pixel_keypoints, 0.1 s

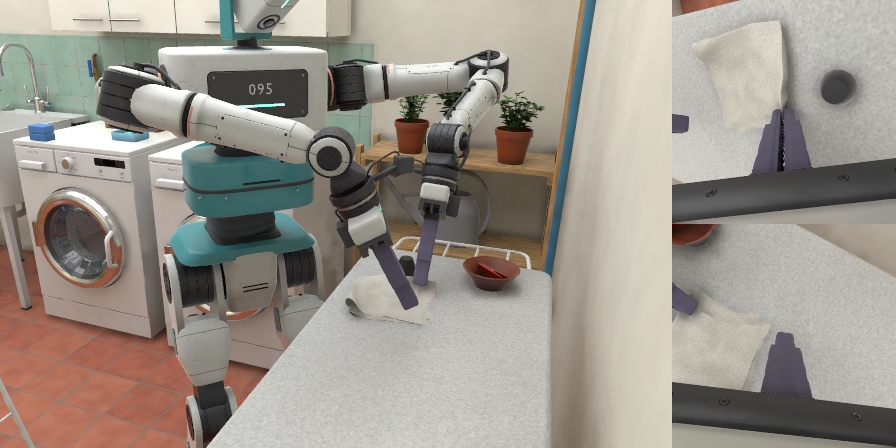R 111 115 861, 45 84 30, 0 34 -94, 0. L 154 99 1016, -19 98 -5, 20 9 98, 3. Camera 1345, 1 -94 -35

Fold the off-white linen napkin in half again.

R537513500 L595483500583580510582580490
